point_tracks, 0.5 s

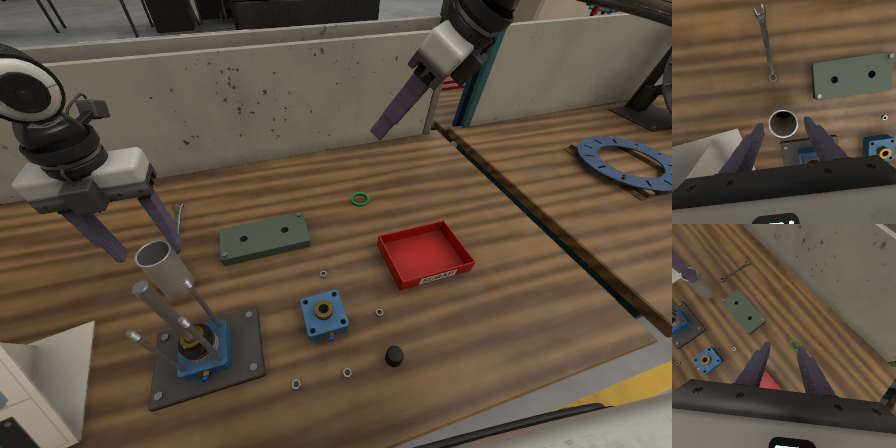R 89 -174 472, -42 38 83, 55 -62 56, 50. L -312 38 459, 0 67 74, 96 -22 20, 74. Base. Camera 495, 0 -67 -74
0: (438.0, 60.2, 0.373)
1: (377.5, 130.0, 0.453)
2: (395.7, 112.9, 0.492)
10: (101.6, 191.1, 0.370)
11: (177.2, 239.3, 0.469)
12: (115.2, 252.4, 0.450)
base: (0.000, 0.000, 0.000)

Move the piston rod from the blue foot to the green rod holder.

0: (438.1, 60.4, 0.373)
1: (377.6, 130.2, 0.453)
2: (395.8, 113.1, 0.492)
10: (40.1, 137.7, 0.253)
11: (138.5, 216.5, 0.352)
12: (93.3, 235.1, 0.331)
